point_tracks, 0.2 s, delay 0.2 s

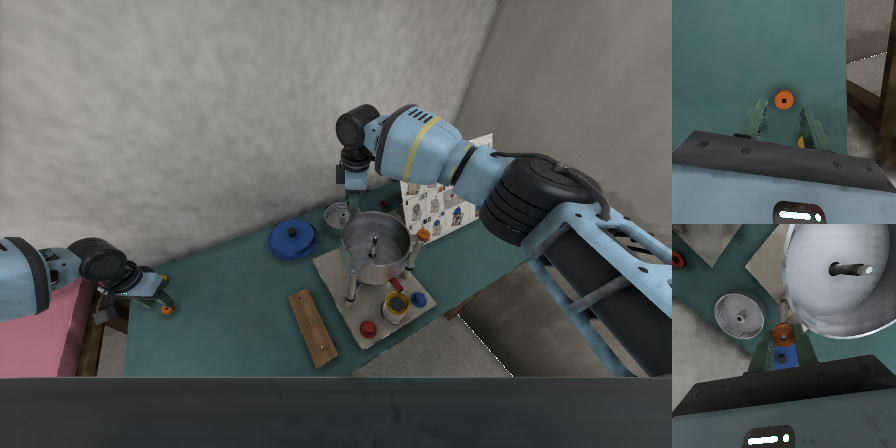R 44 -54 601, -1 67 74, 0 74 -67, 27. L -471 209 594, 0 67 74, -100 -3 3, 46. Base. Camera 633, 0 -67 -74
0: (354.6, 164.3, 0.512)
1: (351.0, 197.1, 0.617)
2: (351.9, 209.1, 0.585)
10: (126.4, 279.9, 0.506)
11: (145.5, 301.4, 0.595)
12: (169.9, 302.3, 0.594)
base: (0.000, 0.000, 0.000)

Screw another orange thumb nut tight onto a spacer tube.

0: (355.2, 164.1, 0.512)
1: (354.9, 201.3, 0.605)
2: (349.3, 204.5, 0.597)
10: (126.6, 279.9, 0.506)
11: (145.6, 301.5, 0.595)
12: (170.0, 302.3, 0.594)
